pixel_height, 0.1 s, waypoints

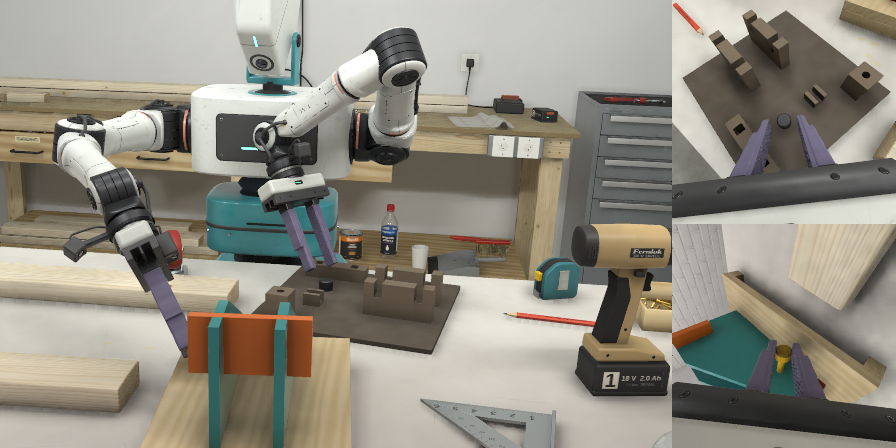R -186 472 1025, 50 66 -56, 0 64 77, 24. L -14 495 1453, 38 82 -43, -75 0 -66, 42. Base. Camera 553, 1 28 96, 100 -3 0

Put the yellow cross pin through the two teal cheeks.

R191342081500500501476 L318261058 B500500500
